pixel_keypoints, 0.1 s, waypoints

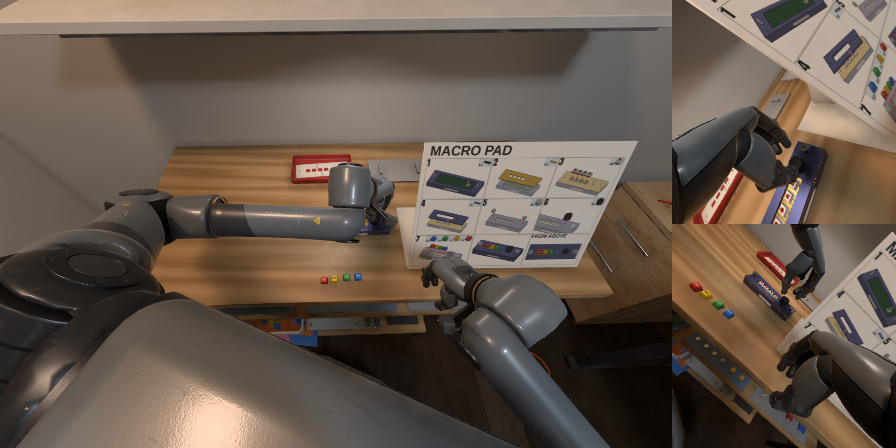R 213 147 555, 1 60 80, -16 -79 60, 31, tips 17 23 123, 26 71 125, 6 71 125, -13 40 67. L 102 -33 652, 2 51 86, -58 71 -40, 28, tips 17 -25 123, 26 -69 125, 6 -69 125, -13 -40 67. Head 22 56. Camera 596, 0 -56 -83

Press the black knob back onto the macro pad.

R617561499601616504594586497t500501500i500500500m500500500r500500500 L541432497534486504544469493t499500500i500500500m500501500r500500500 E498500
